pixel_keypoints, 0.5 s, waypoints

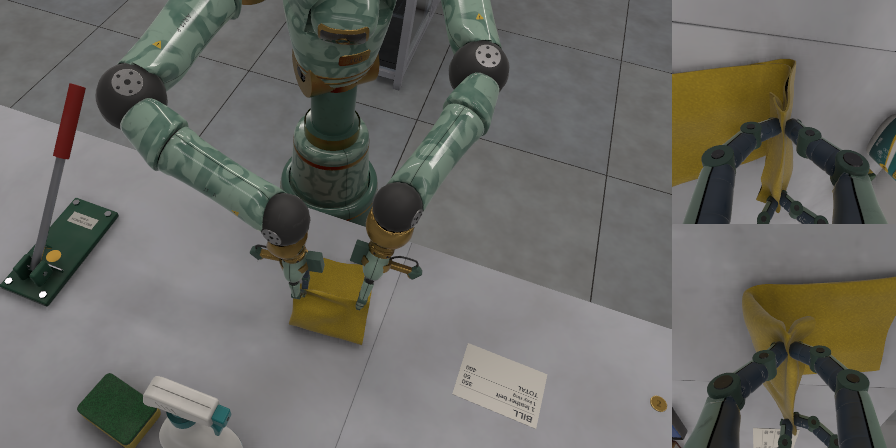R -50 100 855, 10 61 78, 24 -78 58, 0, tips 0 -3 97, 0 8 97. L 37 118 849, -27 81 51, -20 47 -86, 0, tips 0 5 96, 0 -6 97. Camera 825, 4 -59 -81

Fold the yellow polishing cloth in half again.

R464502563473578557476563556t500523484i500470478 L549511532528589563530574558t500479486i500529478
